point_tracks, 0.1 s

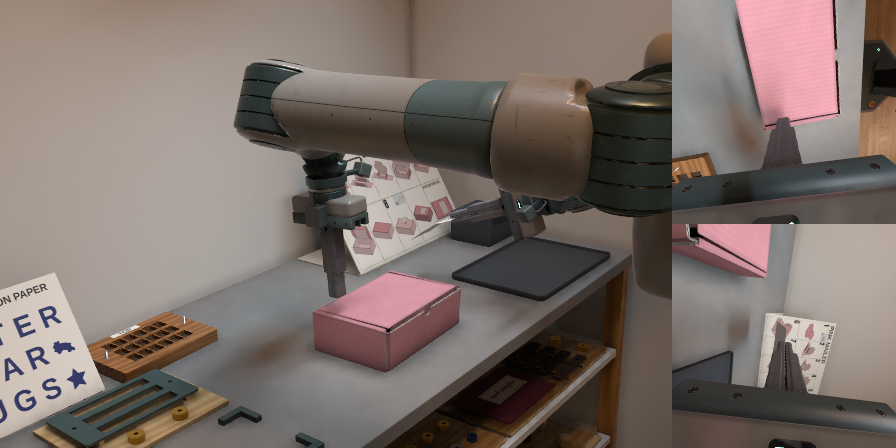R 243 -14 1618, -71 18 67, -31 -95 -7, 0. L 2 112 1405, 9 96 26, 77 9 -63, 0. Base. Camera 646, -4 -95 -30
0: (509.7, 203.6, 1.537)
1: (459.3, 220.6, 1.618)
2: (456.2, 210.9, 1.617)
10: (329.5, 221.2, 1.374)
11: (340.6, 289.0, 1.399)
12: (331.7, 287.3, 1.412)
base: (0.000, 0.000, 0.000)

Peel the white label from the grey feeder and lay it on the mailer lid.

0: (495.7, 213.7, 1.480)
1: (444.1, 231.4, 1.561)
2: (440.8, 221.4, 1.559)
10: (329.5, 221.1, 1.375)
11: (340.9, 289.0, 1.399)
12: (331.5, 287.2, 1.412)
